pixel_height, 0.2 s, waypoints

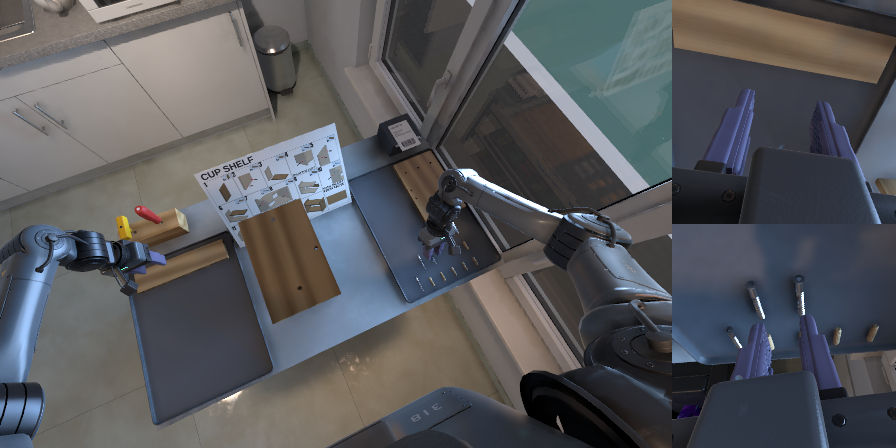R 307 900 216, 11 93 -35, 90 6 44, 26. L -512 793 156, 4 100 6, 91 -6 41, 47. Base. Camera 964, 0 94 33, 100 0 0

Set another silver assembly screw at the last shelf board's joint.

R433252034498503493500 L151263172501501500500 B500500500
